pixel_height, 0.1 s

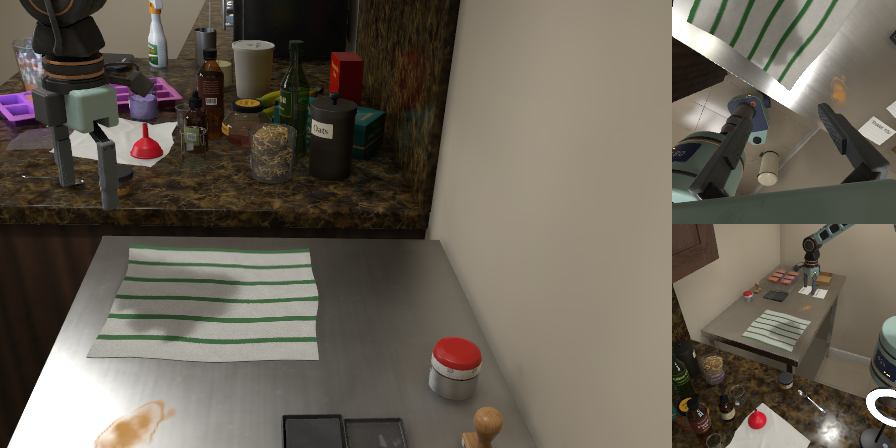R -276 346 740, 0 100 0, 77 0 -64, 80. Camera 576, 3 45 89, 100 -6 0

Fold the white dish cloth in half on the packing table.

R090187218500500500481
